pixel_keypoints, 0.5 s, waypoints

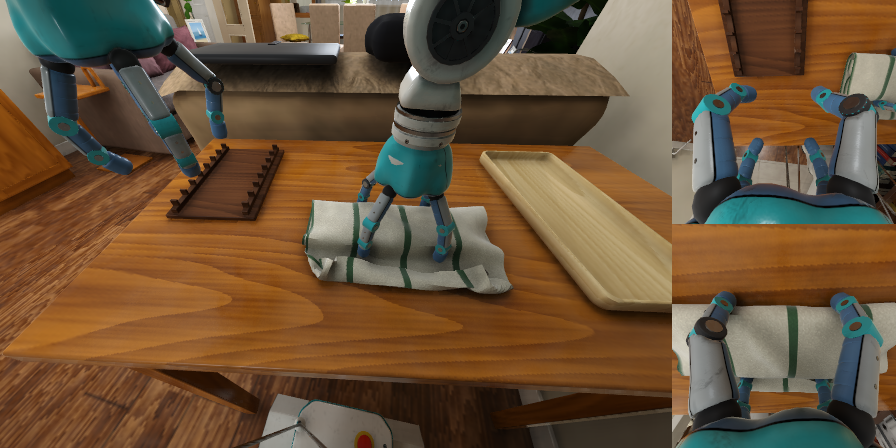R 87 1 317, 1 71 71, 65 53 -54, 123, tips 0 -69 124, 68 0 123, 0 67 124, -66 0 124. L -165 -81 227, 0 64 77, 75 -51 42, 79, tips 0 46 123, 46 0 123, 0 -46 123, -46 0 123. Base. Head 10 45. Camera 241, 0 -71 -71

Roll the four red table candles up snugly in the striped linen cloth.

R582373488527465480600538505t500508502i484500503m500485502r514500502 L225122501386354504278409496t500501500i500500500m500500500r500500500
